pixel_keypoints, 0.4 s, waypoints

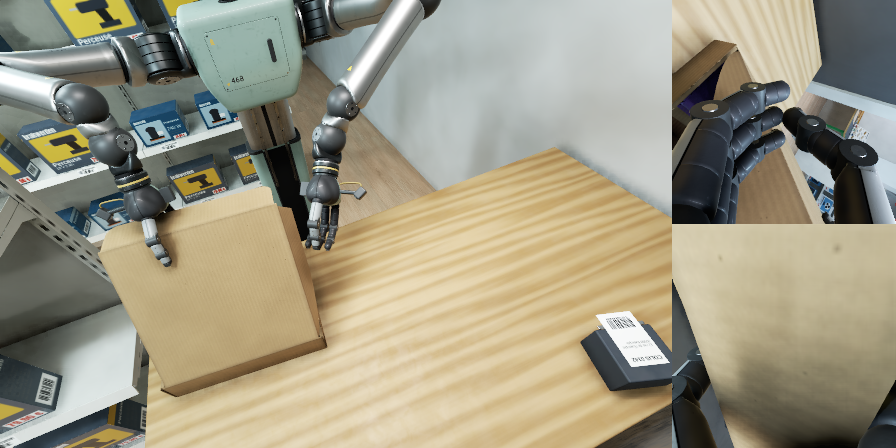R -371 55 674, 26 88 40, -27 -33 91, 90, tips 0 -52 145, 23 56 147, 0 55 147, -23 56 147. L -40 40 665, -11 99 -5, -26 -7 -96, 0, tips 0 8 144, 23 -5 146, 0 -8 147, -23 -5 146. Base. Camera 805, -12 -66 -74

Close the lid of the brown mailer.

R302460464325551469337521465t500501501i500500499m500500500r500500500 L488444437475527463481525474t500505500i500494501m500496499r500494501 B500500500
